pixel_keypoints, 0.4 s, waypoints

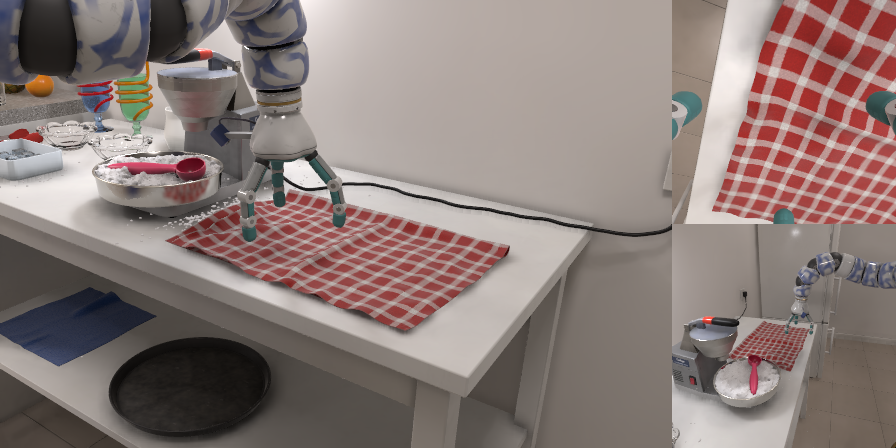R -66 -12 880, 5 92 39, 69 -31 65, 125, tips 0 -70 146, 61 35 146, -61 35 147. Camera 406, 3 -93 -36

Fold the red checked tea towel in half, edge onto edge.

R437346494394489489475457492i500500500m500500500
